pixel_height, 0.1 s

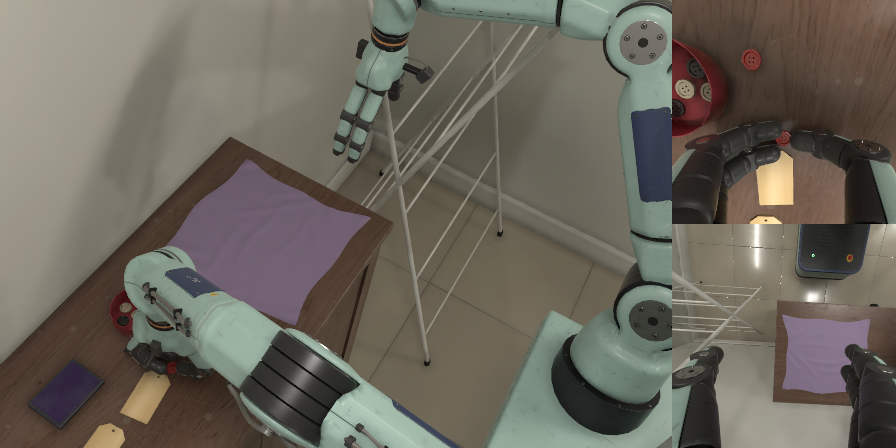R 170 912 951, 0 100 0, -50 0 -86, 152, tips 0 -92 177, 15 90 178, -15 90 178. L -149 1177 574, 0 100 1, 94 0 -33, 9, tips 0 18 159, 15 -11 160, -15 -15 160. Camera 1182, 9 79 61, 99 -11 0

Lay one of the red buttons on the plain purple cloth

R371118270 L172366004500500500491t500496498i500502499m500503499
